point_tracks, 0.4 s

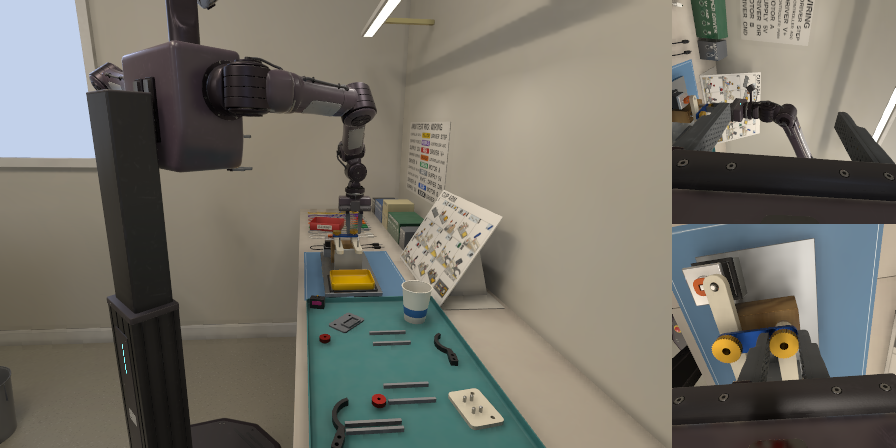R 63 21 1320, -2 97 25, 100 1 3, 28. L -337 -274 1425, 100 0 5, 2 -97 -25, 110. Base. Camera 1349, 2 -97 -26
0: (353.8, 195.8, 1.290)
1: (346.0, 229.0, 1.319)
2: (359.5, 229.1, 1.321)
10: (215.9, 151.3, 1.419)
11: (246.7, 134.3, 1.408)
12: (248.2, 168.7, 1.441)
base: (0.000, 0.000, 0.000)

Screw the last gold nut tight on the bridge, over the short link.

0: (354.4, 196.2, 1.289)
1: (349.5, 228.0, 1.336)
2: (357.4, 230.7, 1.304)
10: (215.9, 151.3, 1.419)
11: (246.8, 134.3, 1.408)
12: (248.3, 168.7, 1.441)
